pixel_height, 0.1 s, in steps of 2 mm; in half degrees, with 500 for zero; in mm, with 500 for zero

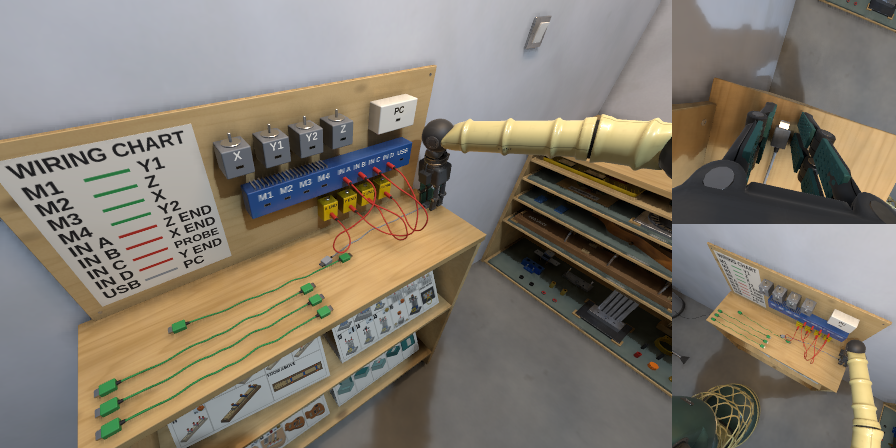R 312 565 802, 14 99 10, 56 0 -83, 31. Camera 1387, 0 64 77, 100 -1 0

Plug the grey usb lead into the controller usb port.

R430199411500500500469
